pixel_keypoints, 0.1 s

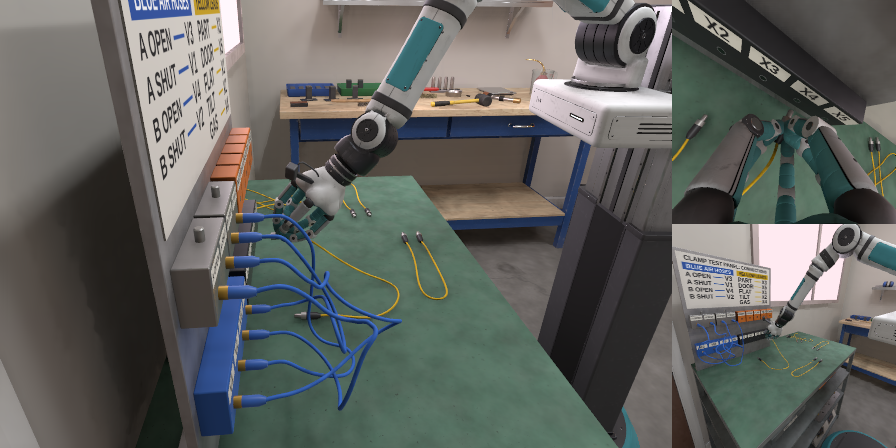R -102 11 845, -68 68 28, 16 -24 96, 6, tips 0 -10 145, 8 -3 145, 4 7 144, -5 15 147, -11 -8 146. Base. Camera 520, 1 -90 -45

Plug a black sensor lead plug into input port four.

R488443500445509503449506496t500507496i490504494m495492494r505485492l512509492 B500500500
